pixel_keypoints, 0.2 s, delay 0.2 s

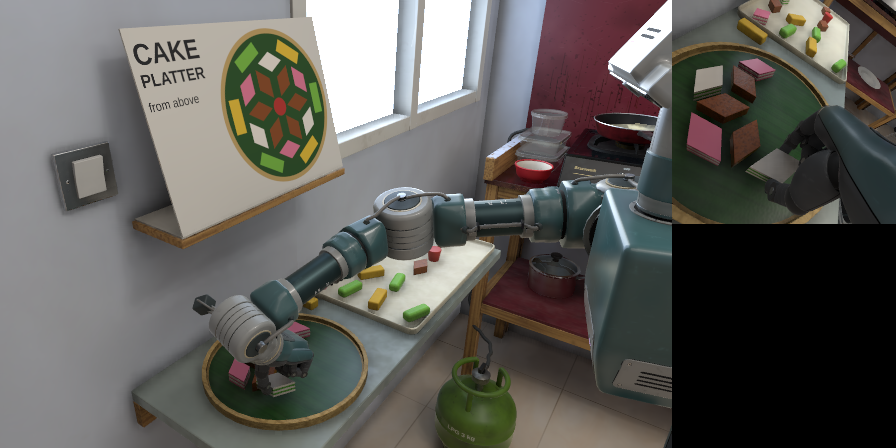R -103 272 887, -12 86 49, 59 -34 74, 18, tips 15 24 124, 15 69 125, 7 45 64, -10 42 57, -22 41 52. Base. Camera 666, 1 -91 -42

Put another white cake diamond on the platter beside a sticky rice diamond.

R446665509437748514445736502t500506499i501493499m500500500r500500500l500500500 B500500500
